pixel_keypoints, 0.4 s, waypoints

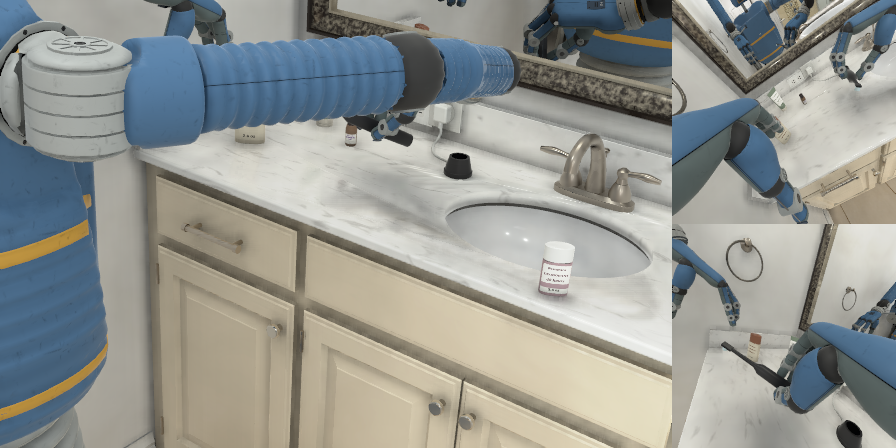R 81 -198 1989, -51 63 59, -21 -75 62, 21, tips 27 51 197, 37 98 199, 7 98 199, -22 94 194. L -274 -283 1993, -5 90 44, -61 32 -73, 154, tips 26 17 196, 37 -167 198, 7 -168 200, -22 -169 194. Camera 825, 5 -90 -44

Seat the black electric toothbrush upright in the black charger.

R625282503579327513582312507t499518495i500487496m500496498r500498499 L358190500326296500389267500
